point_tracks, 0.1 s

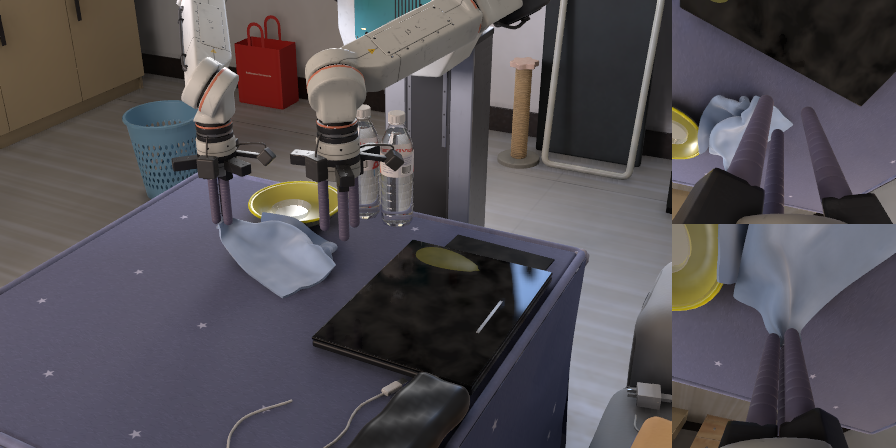R -204 -13 1610, 3 89 46, 71 30 -63, 9. L 9 4 1446, 4 89 45, 17 44 -88, 40. Camera 1460, -4 -89 -46
0: (216.3, 154.8, 1.555)
1: (217.5, 213.5, 1.619)
2: (227.6, 218.2, 1.601)
10: (337.5, 157.3, 1.392)
11: (343.5, 233.7, 1.420)
12: (337.2, 217.3, 1.473)

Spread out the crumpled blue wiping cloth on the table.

0: (216.1, 155.9, 1.556)
1: (218.1, 214.9, 1.618)
2: (226.6, 218.9, 1.603)
10: (332.9, 160.9, 1.396)
11: (338.4, 237.0, 1.424)
12: (333.2, 220.4, 1.477)
